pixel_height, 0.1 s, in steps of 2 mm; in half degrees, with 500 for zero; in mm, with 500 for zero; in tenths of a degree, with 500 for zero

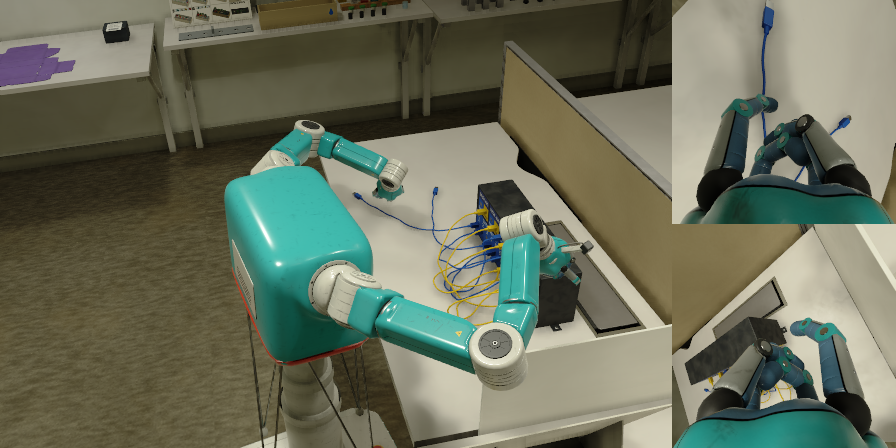R 445 992 1163, 60 77 23, -71 64 -28, 0, tips 0 18 95, 18 0 123, 0 -16 67, -18 0 123. L 87 1227 1873, -6 77 64, -8 -64 76, 0, tips 0 -18 95, 18 0 123, 0 16 67, -18 0 123. Base. Camera 2014, -4 58 81, 100 7 0

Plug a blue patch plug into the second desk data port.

R568272512t500506490i500500500m500500509r500500500 L371191391500475500500t500495490i501500499m500500508r500500500 B500500500
